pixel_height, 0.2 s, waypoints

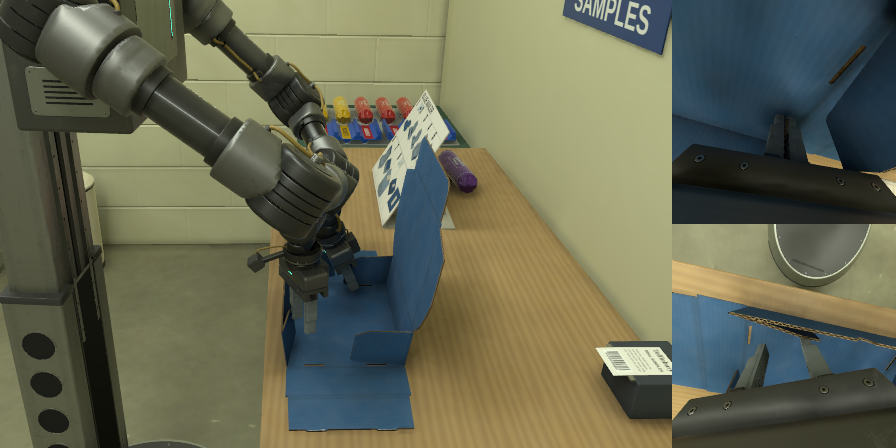R -43 695 1045, 2 100 0, -48 1 88, 45. L 54 740 1257, 37 92 12, -27 -2 96, 3. Base. Camera 757, 1 43 90, 100 -3 0

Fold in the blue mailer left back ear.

R305320062501500501495 L352286008499500499501 B500500500
